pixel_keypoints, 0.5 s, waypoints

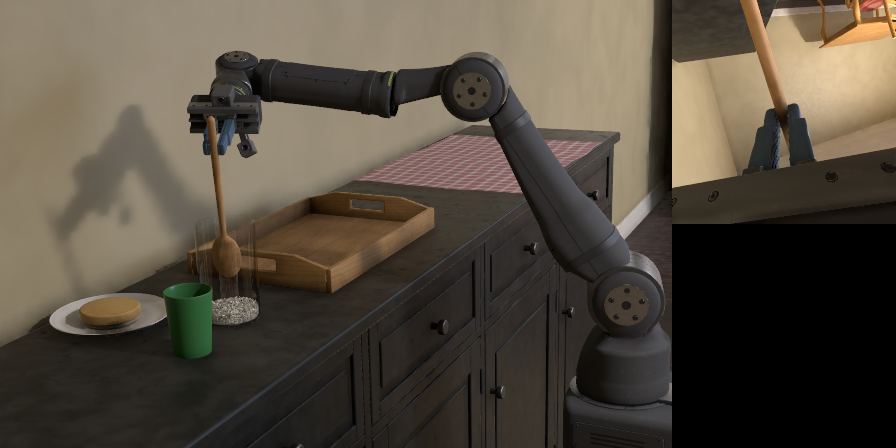R -185 -119 1609, -8 59 -81, 100 2 -9, 11. Camera 604, -4 -96 -26

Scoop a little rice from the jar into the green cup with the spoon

R397382534377420528391420529
